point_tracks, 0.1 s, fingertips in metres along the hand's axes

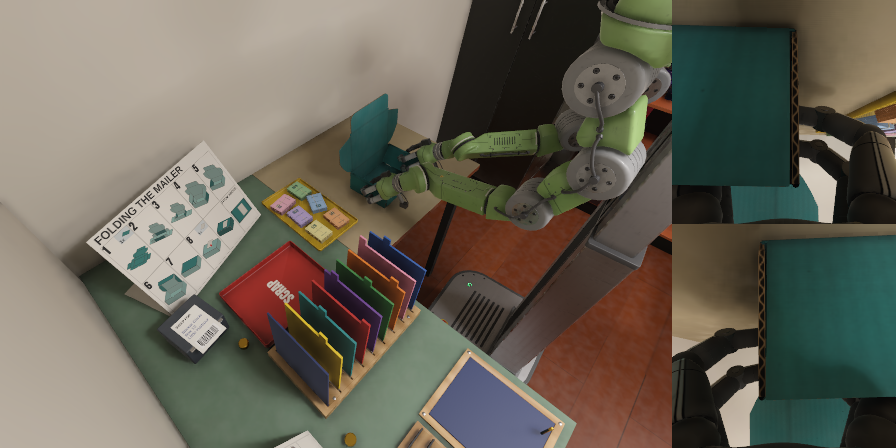R 260 -249 1342, -61 0 79, -66 56 -50, 43, tips 19 -24 131, 18 34 132, -18 23 131, -18 -23 130. L 114 -117 1241, -55 7 83, -66 57 -49, 4, tips 18 10 130, 18 -10 130, -18 -10 130, -18 11 130. Base. Camera 1680, 0 -65 -76
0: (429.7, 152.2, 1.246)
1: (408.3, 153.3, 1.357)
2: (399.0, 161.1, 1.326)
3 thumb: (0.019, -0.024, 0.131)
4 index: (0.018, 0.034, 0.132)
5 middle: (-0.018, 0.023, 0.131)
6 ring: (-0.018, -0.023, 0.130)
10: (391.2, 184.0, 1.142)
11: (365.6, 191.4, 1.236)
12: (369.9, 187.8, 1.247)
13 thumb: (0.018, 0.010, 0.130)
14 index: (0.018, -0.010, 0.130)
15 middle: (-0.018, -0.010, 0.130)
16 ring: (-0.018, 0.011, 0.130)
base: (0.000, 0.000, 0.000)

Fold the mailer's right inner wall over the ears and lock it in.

0: (429.8, 152.1, 1.250)
1: (409.1, 154.9, 1.363)
2: (400.4, 162.4, 1.334)
3 thumb: (0.019, -0.023, 0.131)
4 index: (0.018, 0.031, 0.131)
5 middle: (-0.018, 0.018, 0.131)
6 ring: (-0.018, -0.018, 0.130)
10: (391.2, 184.1, 1.142)
11: (365.9, 191.1, 1.236)
12: (369.4, 188.2, 1.246)
13 thumb: (0.018, -0.003, 0.122)
14 index: (0.018, 0.011, 0.116)
15 middle: (-0.018, 0.014, 0.111)
16 ring: (-0.018, -0.013, 0.110)
